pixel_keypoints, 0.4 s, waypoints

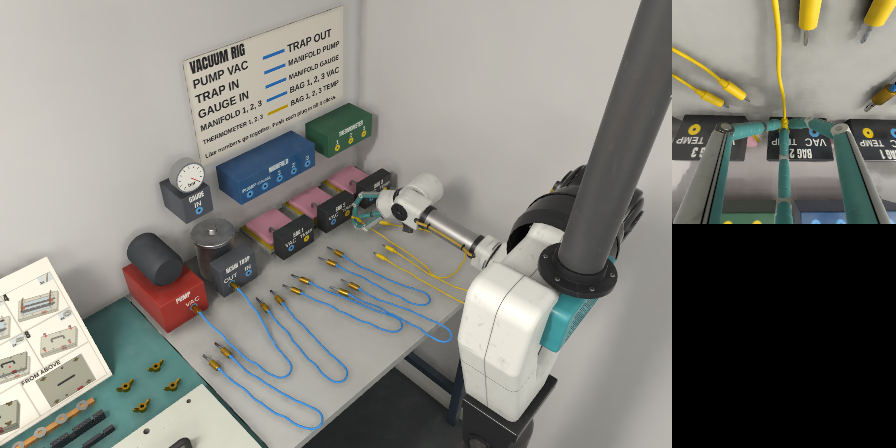R 61 -21 1680, -53 20 82, -84 -2 -54, 7, tips 0 -11 199, 11 7 199, -6 3 198. Base. Camera 1101, 0 -77 -64

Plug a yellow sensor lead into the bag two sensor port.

R543473499522487498516486501t500503499i497496499m500500500 B500500500
